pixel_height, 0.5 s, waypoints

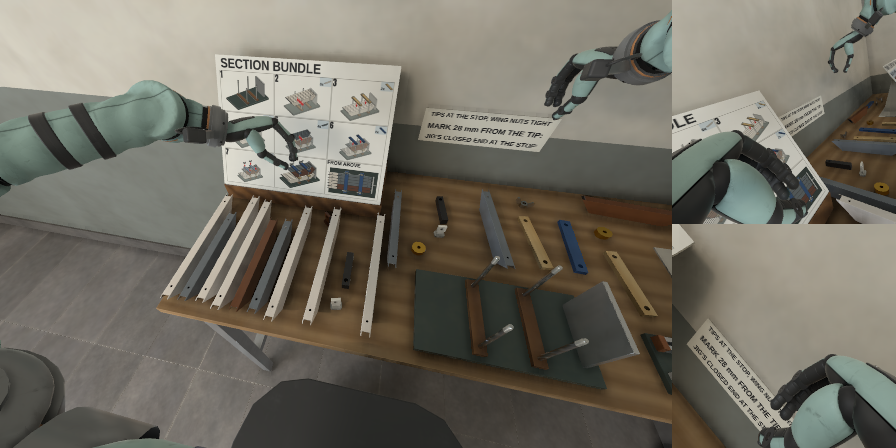R 364 235 431, 2 98 20, 12 -20 97, 17, tips 12 24 105, 18 54 105, 4 54 105. L -96 313 401, 57 79 -22, -64 26 -72, 9, tips 12 -28 104, 18 -50 105, 4 -50 105. Base. Head 12 46. Camera 547, -2 78 62, 100 2 0

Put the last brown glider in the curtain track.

R465193145483494517499t500501500i500500500m500499500 L316205095502504495499t500501500i501500500m500499500 B500500500 E501500
